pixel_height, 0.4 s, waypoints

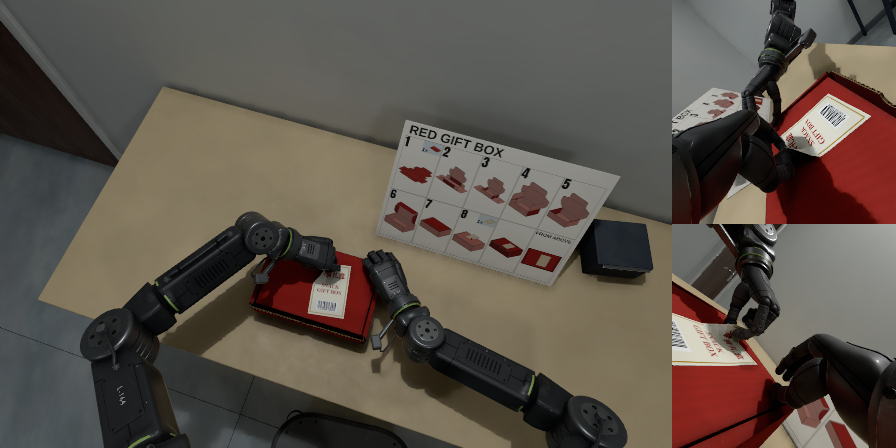R 72 935 296, -26 79 56, -33 -61 72, 11, tips 13 29 103, 18 53 105, 3 53 105, -10 54 102, -23 55 92. L -20 943 296, 22 98 3, -96 21 16, 0, tips 15 -34 90, 16 -43 92, 5 -37 53, -8 -34 48, -18 -35 43. Base. Camera 1027, 0 92 39, 100 0 0

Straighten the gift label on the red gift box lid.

R368268081499500500531t502469502i500499500r500499500l499500500 L326267091513500497501t502488492i503511492r500499499l500500500 B500500500
